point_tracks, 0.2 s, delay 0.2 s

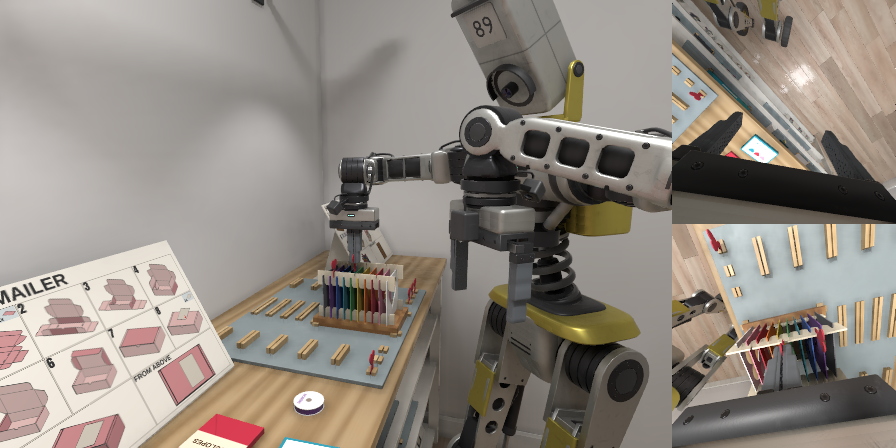R 46 81 984, 2 98 18, -94 -4 35, 1. L 195 93 533, 2 98 17, 27 16 -95, 110. Base. Camera 441, -2 -98 -17
0: (353.3, 207.3, 0.963)
1: (358.1, 256.7, 0.981)
2: (349.9, 256.1, 0.988)
10: (488.0, 203.1, 0.513)
11: (518.2, 312.5, 0.472)
12: (456.6, 279.4, 0.595)
base: (0.000, 0.000, 0.000)

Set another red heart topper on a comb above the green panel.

0: (353.0, 209.7, 0.965)
1: (357.7, 259.0, 0.983)
2: (349.8, 258.4, 0.990)
